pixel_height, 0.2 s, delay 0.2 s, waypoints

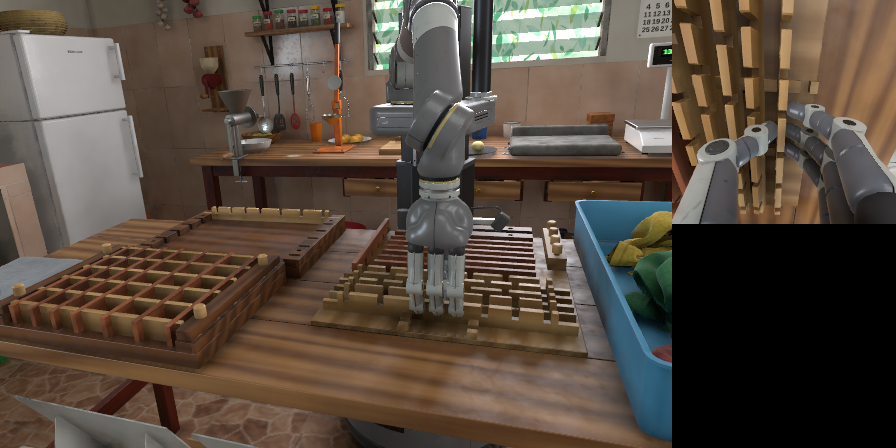R 146 368 715, 0 100 0, -32 0 -95, 7, tips 0 -20 176, 30 12 178, 0 10 179, -30 12 178. Base. Camera 418, -2 30 95, 100 6 0

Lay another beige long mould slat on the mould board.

R438277089499500500493t500524490i500487495m500489494r500486495 B500500500
